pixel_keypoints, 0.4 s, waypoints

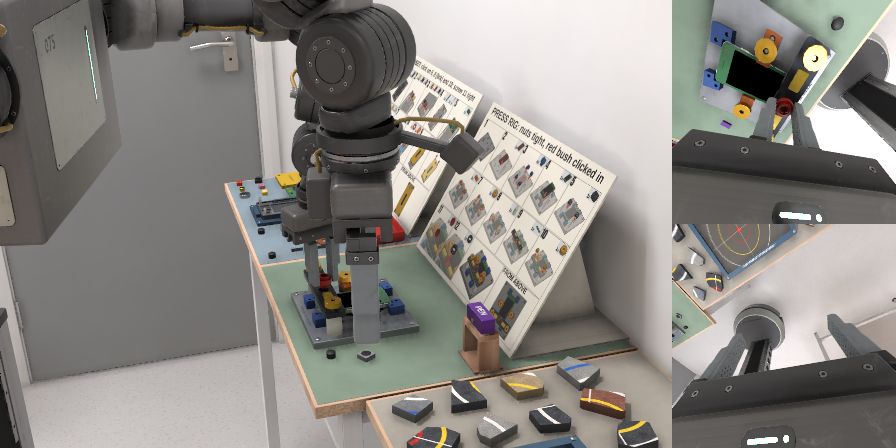R 26 61 777, 5 92 39, -2 39 -92, 110. L -20 80 1412, 5 92 39, -87 23 -43, 22. Base. Camera 699, -5 -92 -39

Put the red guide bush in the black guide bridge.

R524407500 L481471500480578504491573497 B500500500
